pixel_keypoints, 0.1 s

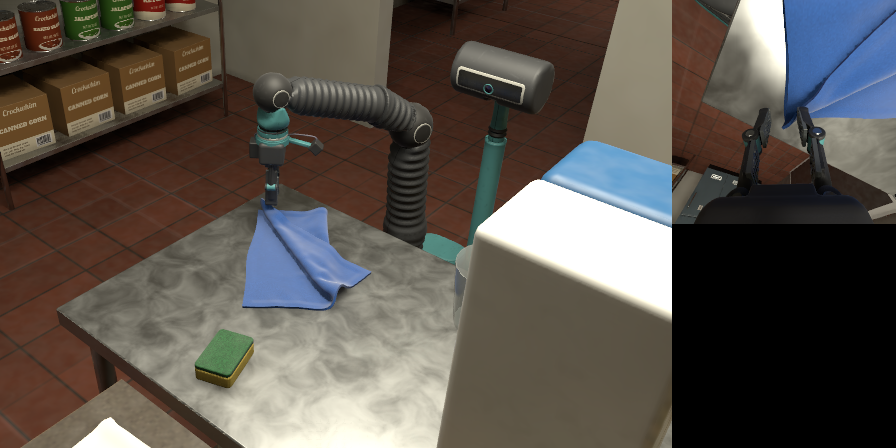R -138 -66 1557, -5 84 54, -1 54 -84, 34. Camera 1769, 4 -83 -56

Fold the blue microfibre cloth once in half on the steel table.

R441362483440429484439448483
